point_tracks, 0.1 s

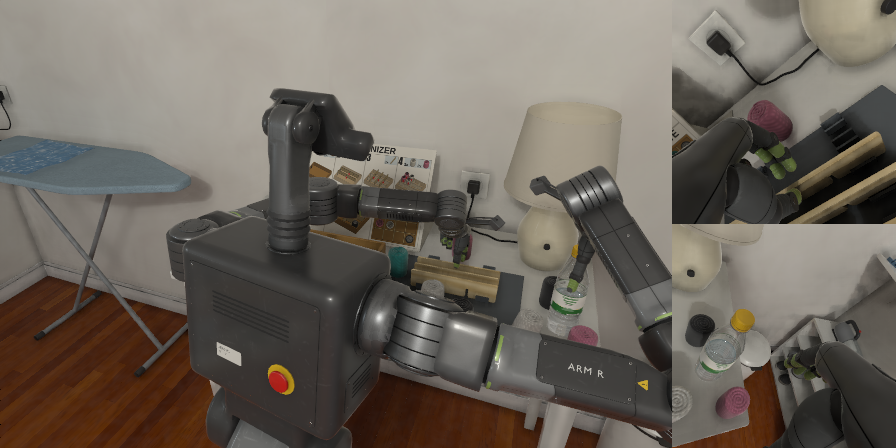R 470 95 842, 3 88 48, 88 -25 40, 96, tips 15 -12 123, 21 106 124, 4 106 125, -13 107 122, -28 104 102. L 318 93 1204, 4 88 48, -39 45 -80, 18, tips 15 -31 124, 23 -63 125, 6 -63 125, -10 -40 66, -21 -39 60. Camera 738, -4 -88 -48
0: (610.2, 216.9, 0.785)
1: (571.9, 284.9, 0.819)
2: (613.7, 266.0, 0.866)
3: (0.015, -0.012, 0.123)
4: (0.021, 0.106, 0.124)
5: (0.004, 0.106, 0.125)
6: (-0.013, 0.107, 0.122)
7: (-0.028, 0.104, 0.102)
10: (461.4, 218.2, 1.146)
11: (455.9, 262.7, 1.189)
12: (458.5, 255.2, 1.219)
13: (0.015, -0.031, 0.124)
14: (0.023, -0.063, 0.125)
15: (0.006, -0.063, 0.125)
16: (-0.010, -0.040, 0.066)
17: (-0.021, -0.039, 0.060)

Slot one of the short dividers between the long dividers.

0: (610.3, 217.0, 0.785)
1: (572.0, 284.9, 0.819)
2: (613.8, 266.0, 0.866)
10: (461.4, 219.9, 1.148)
11: (455.9, 264.2, 1.190)
12: (458.4, 256.7, 1.220)
13: (0.015, -0.030, 0.124)
14: (0.024, -0.064, 0.125)
15: (0.007, -0.063, 0.125)
16: (-0.010, -0.040, 0.067)
